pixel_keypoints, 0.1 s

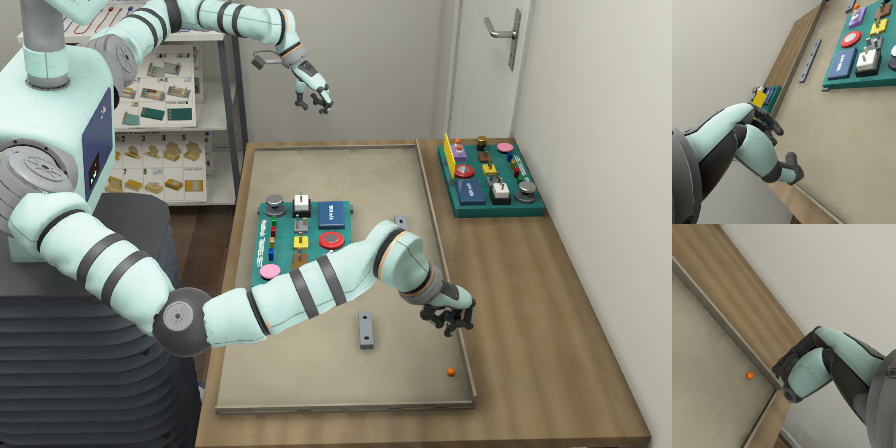R 171 165 1064, 2 81 59, 99 -10 11, 0, tips 18 37 67, 15 40 105, 5 36 62. L -50 -251 1566, 1 80 59, -86 -29 41, 18, tips 14 -18 90, 14 -61 91, 6 -36 62. Base. Camera 1670, -1 -81 -59

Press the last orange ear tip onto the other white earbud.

R618568502605659502617656502t500500500i500500500m500500500 L476258502469330503486336501t500500500i500500500m500501499 B509518498
